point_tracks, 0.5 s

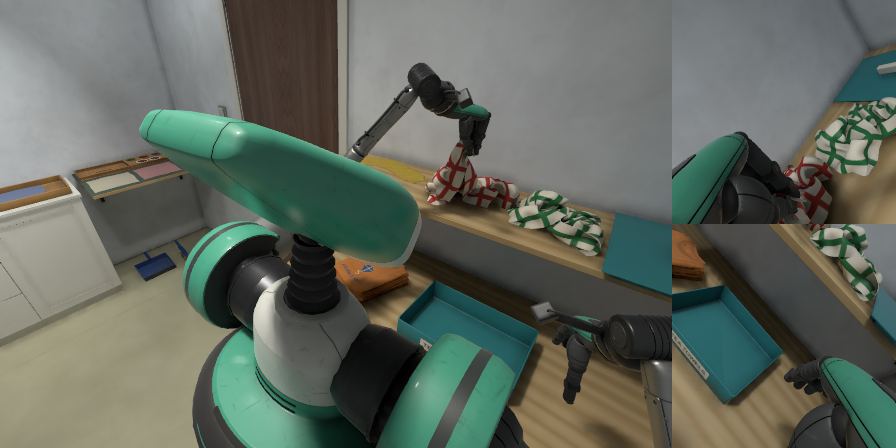R 398 246 527, 1 87 50, 45 -45 77, 96, tips 15 -12 123, 21 106 124, 4 106 125, -13 107 122, -28 104 102. L 332 -180 733, 27 76 59, -91 41 -11, 0, tips 13 -40 125, 22 -48 125, 2 -46 125, -13 -47 121, -28 -48 109. Base. Camera 786, -1 -86 -51
0: (592.8, 315.4, 0.467)
1: (568.6, 394.1, 0.482)
2: (560.1, 339.7, 0.572)
3: (0.015, -0.012, 0.123)
4: (0.021, 0.106, 0.124)
5: (0.004, 0.106, 0.125)
6: (-0.013, 0.107, 0.122)
7: (-0.028, 0.104, 0.102)
10: (471.8, 99.0, 0.663)
11: (468.7, 150.3, 0.732)
12: (475.8, 147.2, 0.734)
13: (0.013, -0.040, 0.125)
14: (0.022, -0.048, 0.125)
15: (0.002, -0.046, 0.125)
16: (-0.013, -0.047, 0.121)
17: (-0.028, -0.048, 0.109)
base: (0.000, 0.000, 0.000)

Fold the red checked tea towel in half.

0: (592.8, 315.6, 0.467)
1: (568.6, 394.2, 0.482)
2: (560.1, 339.8, 0.572)
10: (470.7, 62.0, 0.583)
11: (472.8, 119.7, 0.659)
12: (479.3, 114.5, 0.662)
13: (0.019, -0.074, 0.108)
14: (0.019, -0.030, 0.117)
15: (0.005, -0.038, 0.121)
